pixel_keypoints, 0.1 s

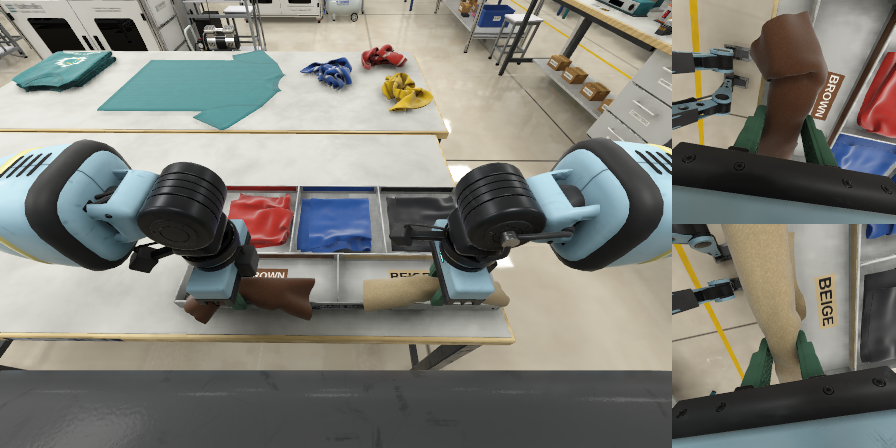R 168 110 441, 0 61 79, 0 -79 61, 28. L -158 110 441, 0 62 79, 0 -79 62, 42. Base. Head 0 52. Camera 1361, 0 -62 -79

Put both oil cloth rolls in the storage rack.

R625539495602612503596580490 L380538495409574490402617503 B500500500 E500500
